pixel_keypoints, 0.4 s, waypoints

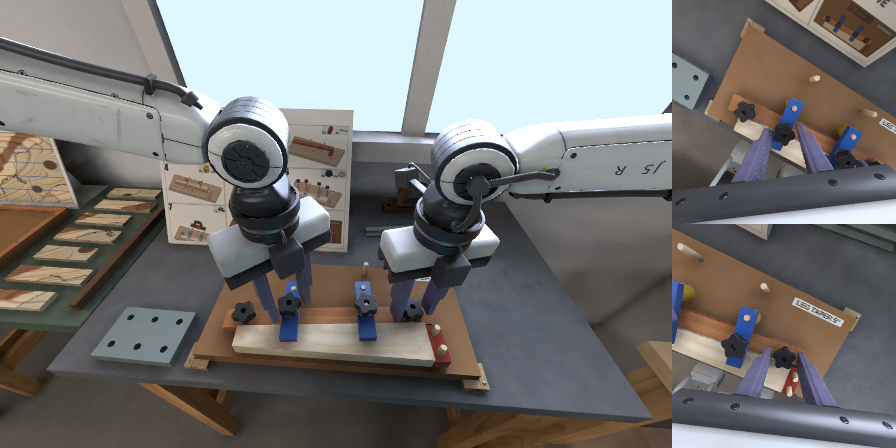R 122 134 407, 0 74 68, 98 -14 15, 43. L -73 121 392, 0 74 68, 82 -39 42, 43. Base. Camera 441, 0 -74 -67

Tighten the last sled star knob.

R593551502566639479583608522 L440539500460596510444637490
